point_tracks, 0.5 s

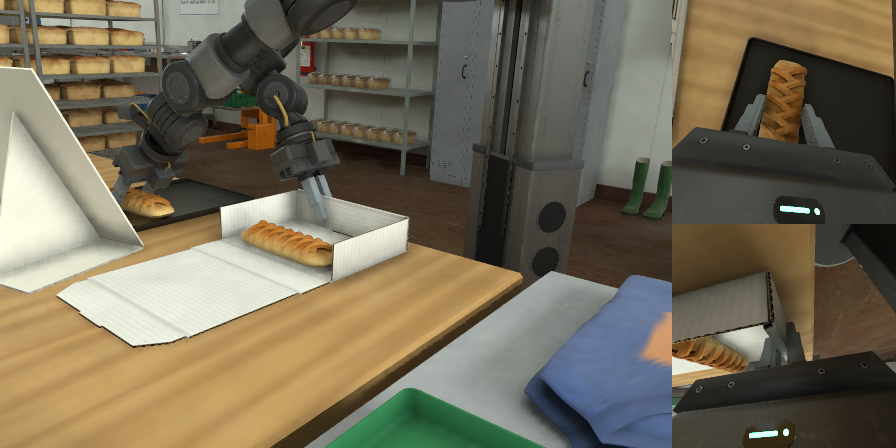R -18 -19 990, 35 94 -6, 67 -20 72, 9. L -367 -55 1057, -56 54 63, 63 -22 74, 51. Base. Camera 305, 3 -95 -30
0: (299.7, 145.7, 0.997)
1: (318.4, 213.2, 0.980)
2: (329.9, 210.0, 1.000)
10: (156.1, 151.6, 0.981)
11: (149.0, 189.2, 1.083)
12: (113.8, 196.2, 1.030)
base: (0.000, 0.000, 0.000)

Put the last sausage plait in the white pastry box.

0: (299.8, 145.8, 0.997)
1: (320.2, 212.7, 0.983)
2: (328.2, 210.5, 0.997)
10: (156.5, 129.8, 0.970)
11: (148.4, 170.1, 1.071)
12: (114.6, 175.8, 1.020)
